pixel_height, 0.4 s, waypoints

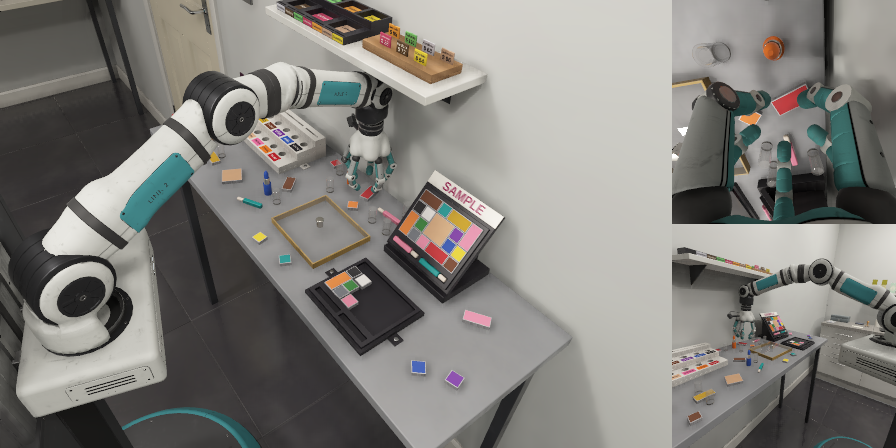R 85 764 1022, 0 100 3, 88 2 -48, 56, tips 0 -36 146, 34 -11 147, 22 29 146, -21 29 147, -35 -11 147. Base. Camera 826, 0 67 74, 100 0 0

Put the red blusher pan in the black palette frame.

R370177058501509499501t500501500i500500500m500499500r500500500l500500500 B500500500
